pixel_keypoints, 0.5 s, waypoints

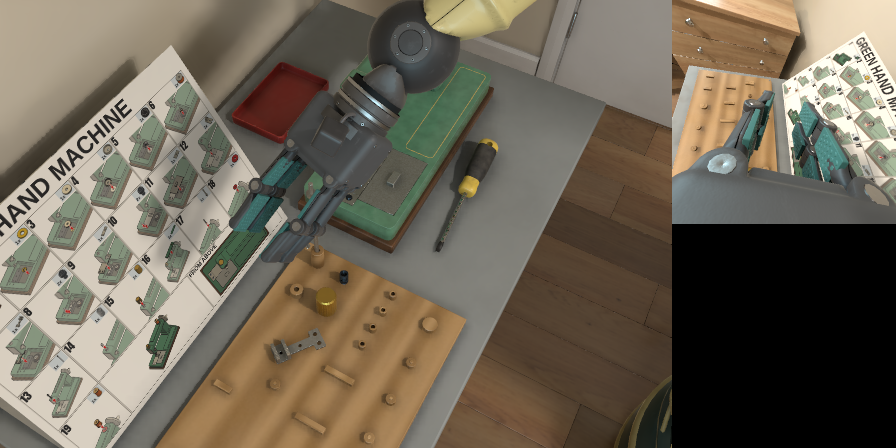R -68 7 711, -61 76 23, -68 -65 34, 36. Base. Camera 840, -1 -57 -82

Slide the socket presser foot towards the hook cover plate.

R598370525507475560497409565
